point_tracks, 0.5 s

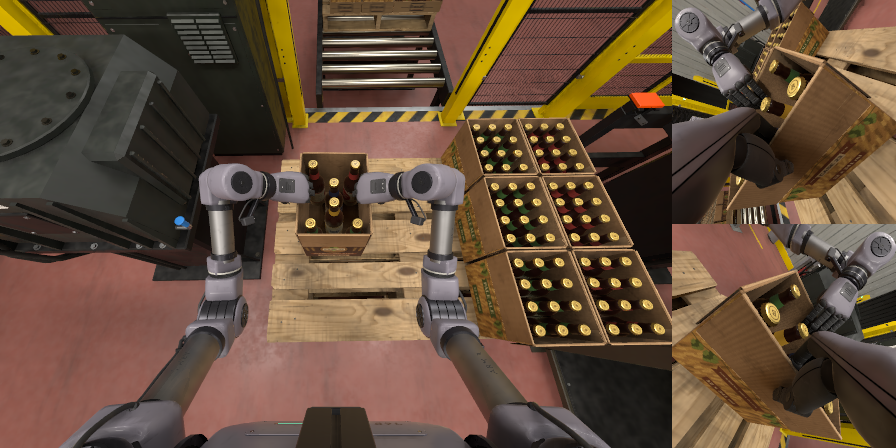R 90 -75 654, 0 -4 100, -100 2 0, 0, tips 15 38 124, 21 53 126, 5 54 125, -11 53 122, -29 52 110. L -107 -77 652, -1 -4 100, -100 -1 -1, 0, tips 15 -43 123, 21 -58 126, 5 -58 126, -12 -58 122, -30 -58 109. Base. Head 0 69. Camera 1489, 0 -36 -93
0: (372.7, 193.2, 0.534)
1: (369.4, 197.1, 0.654)
2: (362.5, 197.2, 0.654)
3: (0.015, 0.038, 0.124)
4: (0.021, 0.053, 0.126)
5: (0.005, 0.054, 0.125)
6: (-0.011, 0.053, 0.122)
7: (-0.029, 0.052, 0.110)
10: (290.5, 192.7, 0.533)
11: (295.0, 196.5, 0.652)
12: (301.9, 196.6, 0.653)
13: (0.015, -0.043, 0.123)
14: (0.021, -0.058, 0.126)
15: (0.005, -0.058, 0.126)
16: (-0.012, -0.058, 0.122)
17: (-0.030, -0.058, 0.109)
base: (0.000, 0.000, 0.000)
head: (0.001, 1.200)

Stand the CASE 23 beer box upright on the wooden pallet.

0: (371.2, 197.5, 0.559)
1: (368.1, 200.0, 0.679)
2: (361.5, 200.0, 0.679)
3: (0.020, 0.072, 0.105)
4: (0.019, 0.031, 0.115)
5: (0.005, 0.044, 0.120)
6: (-0.010, 0.046, 0.119)
7: (-0.030, 0.049, 0.108)
10: (292.5, 197.0, 0.558)
11: (296.6, 199.5, 0.678)
12: (303.2, 199.6, 0.678)
13: (0.020, -0.076, 0.104)
14: (0.019, -0.036, 0.115)
15: (0.005, -0.047, 0.120)
16: (-0.012, -0.052, 0.120)
17: (-0.031, -0.057, 0.109)
